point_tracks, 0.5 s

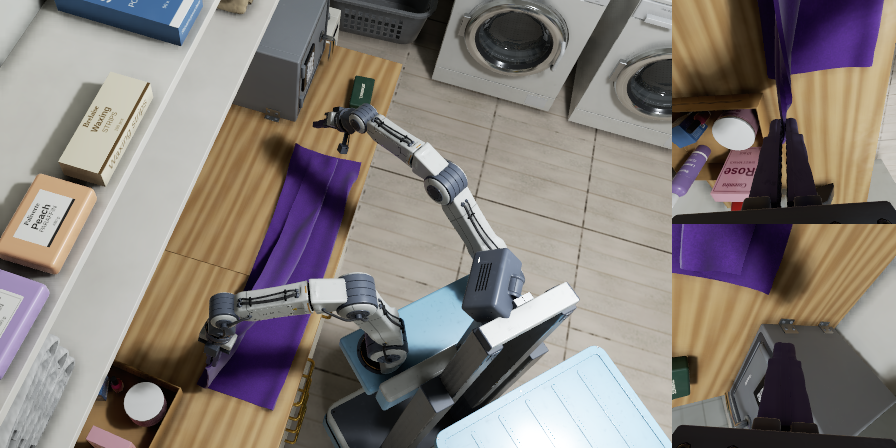R -56 -300 2196, -55 -4 84, -82 -16 -54, 0. L -306 338 1797, -24 60 76, 91 41 -4, 4. Camera 2822, 8 -47 -88
0: (338.3, 120.8, 2.095)
1: (319.2, 124.6, 2.201)
2: (313.7, 123.0, 2.190)
10: (216.9, 336.2, 1.706)
11: (215.7, 361.6, 1.797)
12: (207.0, 357.6, 1.798)

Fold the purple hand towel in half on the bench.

0: (339.5, 121.8, 2.097)
1: (322.9, 126.8, 2.208)
2: (315.0, 124.5, 2.193)
10: (208.1, 331.3, 1.707)
11: (205.8, 358.1, 1.796)
12: (197.6, 354.1, 1.796)
